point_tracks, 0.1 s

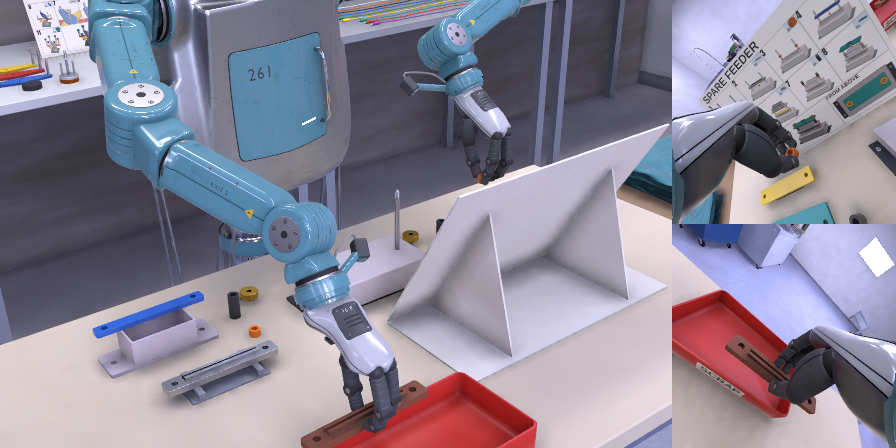R 36 216 989, 3 90 44, 56 35 -75, 20, tips 14 28 124, 24 63 125, 6 64 125. L 244 -83 1404, 4 90 44, -67 -30 68, 9, tips 14 -31 124, 24 -55 126, 6 -54 125. Base. Camera 713, -3 -90 -44
0: (364.2, 321.5, 0.937)
1: (356.3, 400.6, 1.004)
2: (376.5, 418.2, 0.974)
3: (0.014, 0.028, 0.124)
4: (0.024, 0.063, 0.125)
5: (0.006, 0.064, 0.125)
10: (486.3, 102.6, 1.351)
11: (476.8, 170.2, 1.414)
12: (490.6, 174.8, 1.394)
13: (0.014, -0.031, 0.124)
14: (0.024, -0.055, 0.126)
15: (0.006, -0.054, 0.125)
base: (0.000, 0.000, 0.000)

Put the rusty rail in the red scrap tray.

0: (365.3, 320.3, 0.937)
1: (360.9, 402.7, 0.999)
2: (373.7, 413.7, 0.980)
3: (0.017, 0.058, 0.112)
4: (0.022, 0.049, 0.120)
5: (0.006, 0.049, 0.119)
10: (479.8, 104.9, 1.345)
11: (472.1, 173.3, 1.405)
12: (481.4, 176.7, 1.391)
13: (0.017, -0.048, 0.119)
14: (0.021, -0.044, 0.122)
15: (0.006, -0.048, 0.123)
base: (0.007, 0.000, 0.031)
